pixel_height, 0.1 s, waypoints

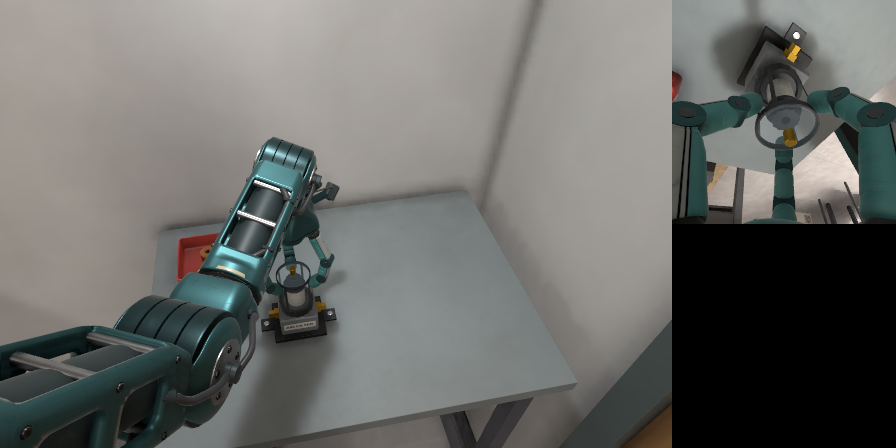R -76 593 474, 3 98 -17, 24 -18 -96, 47, tips 0 -30 150, 28 16 152, -29 17 152. Base. Camera 716, -1 71 71, 100 1 0

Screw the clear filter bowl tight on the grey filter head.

R293276123500507499503t500499500i502501500m498501500 B500500500
